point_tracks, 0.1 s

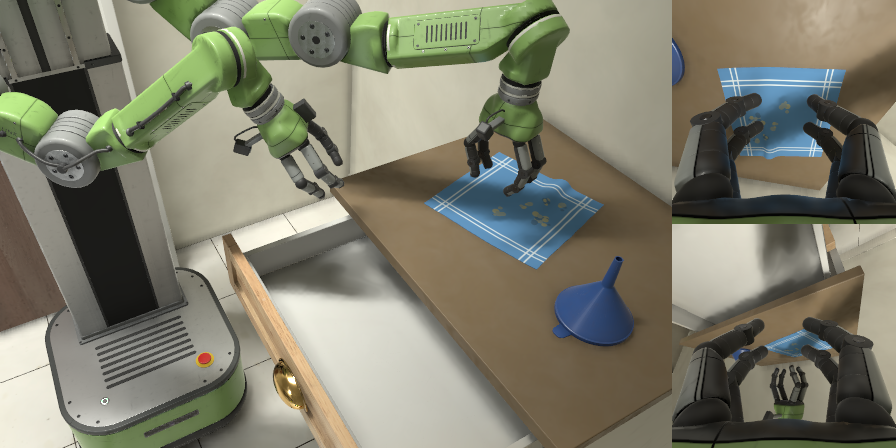R -14 -80 975, 57 60 57, -3 -67 74, 42, tips 18 -29 146, 18 29 147, -18 29 147, -18 -28 147. L 272 -83 993, -1 74 67, -69 -49 53, 50, tips 18 33 147, 18 -33 147, -18 -33 147, -18 33 146. Camera 1544, 0 -74 -67
0: (280.9, 123.5, 0.908)
1: (326.5, 185.8, 0.953)
2: (325.9, 162.8, 0.998)
3: (0.018, -0.029, 0.146)
4: (0.018, 0.029, 0.147)
5: (-0.018, 0.029, 0.147)
6: (-0.018, -0.028, 0.147)
10: (512.4, 111.5, 0.912)
11: (480.3, 164.4, 1.012)
12: (515.3, 183.0, 0.975)
13: (0.018, 0.033, 0.147)
14: (0.018, -0.033, 0.147)
15: (-0.018, -0.033, 0.147)
16: (-0.018, 0.033, 0.146)

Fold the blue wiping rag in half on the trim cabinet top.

0: (282.0, 135.6, 0.922)
1: (326.9, 196.6, 0.967)
2: (326.3, 173.2, 1.013)
6: (-0.018, -0.029, 0.147)
10: (509.6, 123.2, 0.927)
11: (478.1, 174.2, 1.026)
12: (512.7, 193.0, 0.989)
16: (-0.018, 0.033, 0.147)
